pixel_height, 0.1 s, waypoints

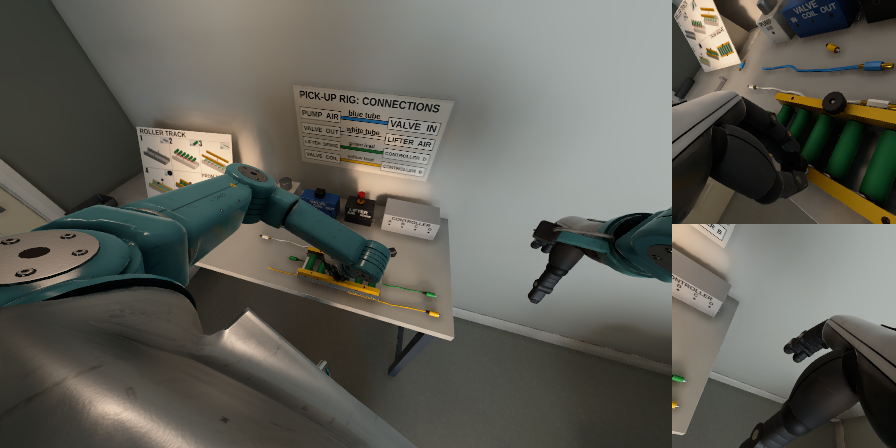R 336 321 199, 0 100 0, 57 0 82, 96, tips 15 -12 123, 21 106 124, 4 106 125. L 6 580 340, 0 100 0, 70 0 -71, 19, tips 15 -29 124, 24 -64 126, 6 -64 125. Base. Head 35 47. Camera 667, 0 73 68, 100 0 0

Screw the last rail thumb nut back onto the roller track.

R539267347 L337274083500501500486t502482495i498510497m500508497 B500500500 E499500
